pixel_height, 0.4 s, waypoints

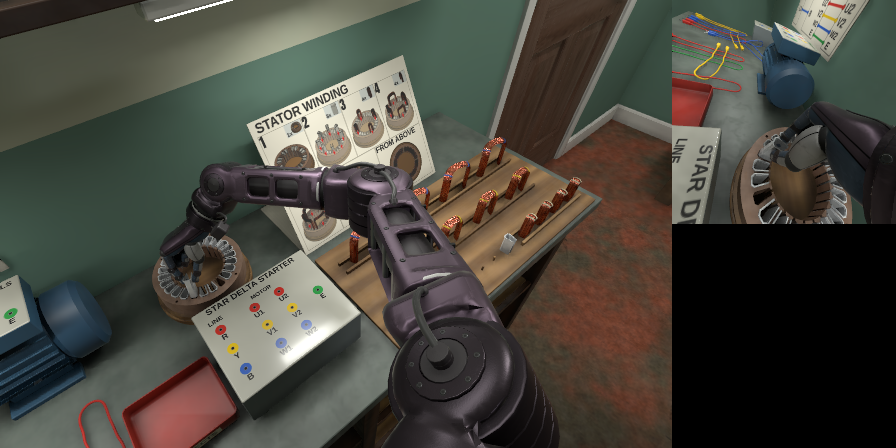R -293 575 400, 0 96 -29, -99 -4 -13, 1, tips 13 28 104, 14 48 106, 5 37 57, -8 35 50, -18 34 46. Base. Camera 674, -3 74 67, 100 4 0

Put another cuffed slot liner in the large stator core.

R187279097511500502499t500506498i501494498m500500500r500500500l500500500 B500500500
